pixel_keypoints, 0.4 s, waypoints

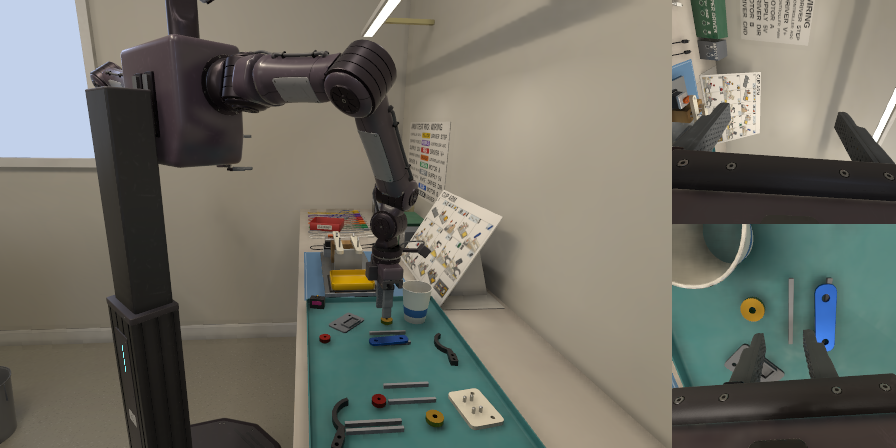R 113 200 884, -2 97 26, 16 26 -95, 39. L -336 -274 1423, 100 0 5, 2 -97 -26, 110. Base. Camera 1349, 2 -97 -26

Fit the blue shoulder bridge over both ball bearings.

R555579444548642448556662445 L381392500412366500413418500 B500500500
